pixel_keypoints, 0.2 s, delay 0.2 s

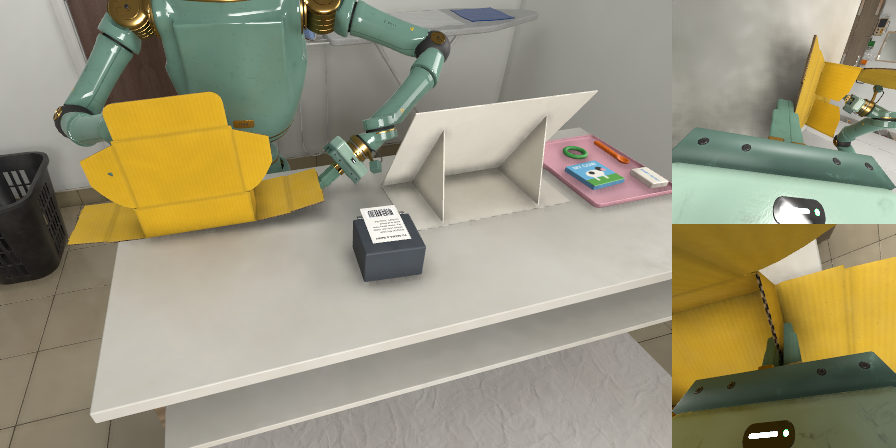R -431 -19 1001, 10 91 41, -98 15 -10, 2. L -45 -92 1075, -73 68 5, -57 -57 -59, 0. Base. Camera 1400, -1 -79 -62

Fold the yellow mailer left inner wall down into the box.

R302416504318489504311490504 L511375476471421476478432480 B500500500
